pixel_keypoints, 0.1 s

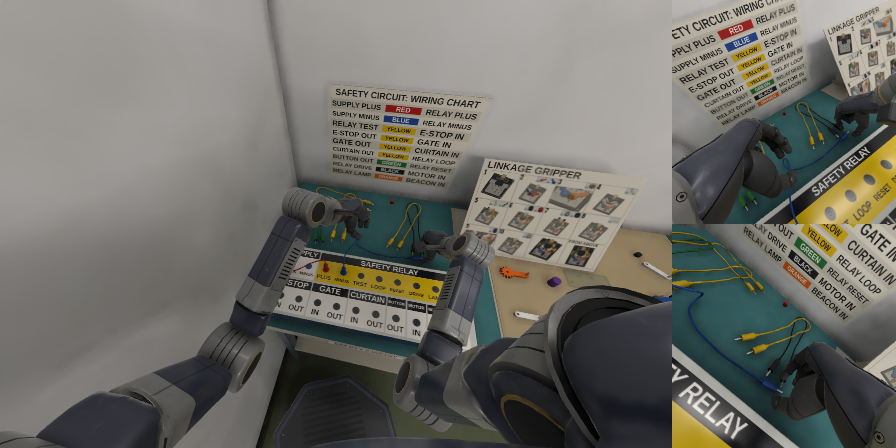R 279 99 781, -8 62 78, 4 -78 62, 13, tips 14 27 125, 15 66 125, 7 44 74, -10 40 66, -22 39 59. L 66 16 665, 34 64 69, -39 76 -52, 25, tips 15 -27 124, 24 -67 125, 7 -66 125, -10 -40 66, -22 -39 60. Base. Head -11 52. Camera 707, 0 -62 -78

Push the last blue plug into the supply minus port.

R601512500586553496584536504t500499500i500500500m500500500r500500499l501500500 L510450518525507504530488506t500500500i500500500m500500500r500500500l500500500 B500500500 E500500
